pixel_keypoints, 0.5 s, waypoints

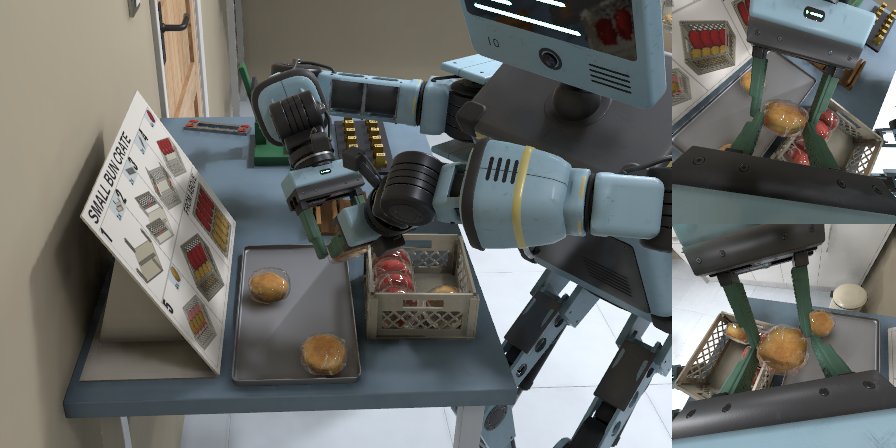R 14 28 1179, 36 91 -21, -87 24 -42, 72. L 27 28 1155, -32 34 88, 87 -25 42, 55. Base. Camera 756, 1 -86 -51

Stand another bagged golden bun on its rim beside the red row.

R476404504531500504475523503 L553477486542513487500530489 B500500500
